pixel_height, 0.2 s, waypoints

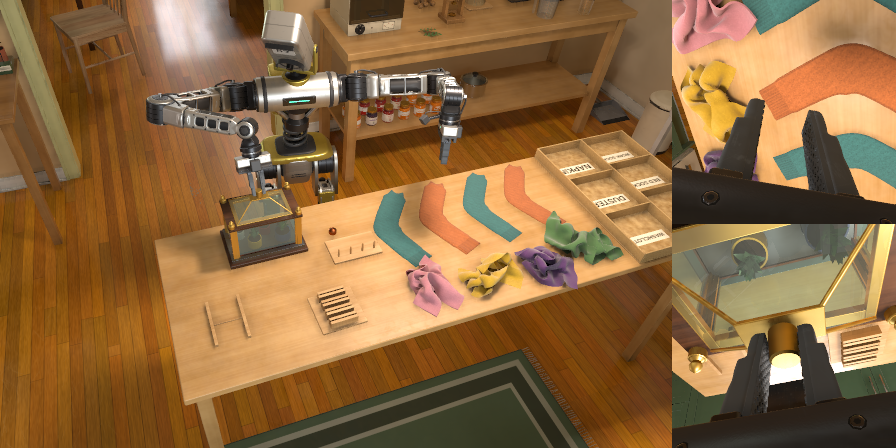R -220 1211 1402, 15 91 -38, 94 -1 35, 21. L 387 1131 1494, -3 95 -30, 5 30 95, 30. Base. Camera 1449, 2 69 72, 100 -3 0

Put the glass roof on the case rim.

R258190239500500500525 L442157318500500500500
